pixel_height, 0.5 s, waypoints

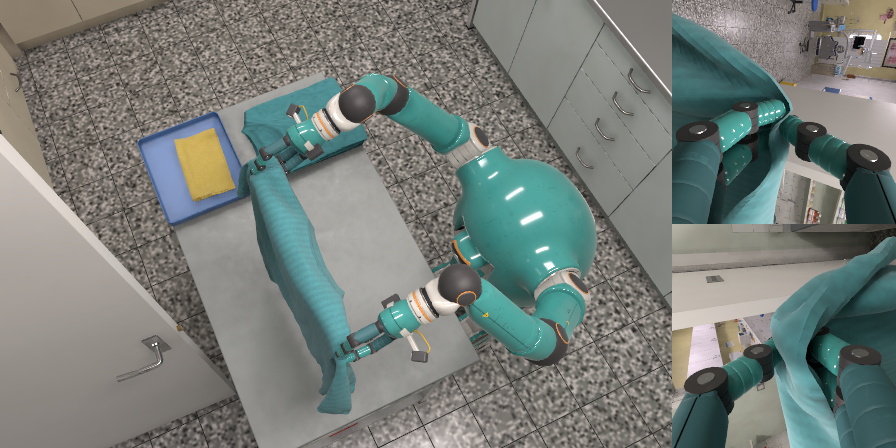R -162 1110 606, -83 41 -38, 37 91 17, 0, tips 0 -5 146, 12 5 147, -12 4 147. L 4 1107 241, -83 40 -39, -36 -92 -17, 0, tips 0 4 142, 12 -7 145, -12 -8 145. Base. Camera 1794, -1 92 40, 100 1 0

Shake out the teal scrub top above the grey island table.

R280176614507500486500t500524486i500480490m500481490 L363351619506500486500t500485492i500513493m500515494 B500500500
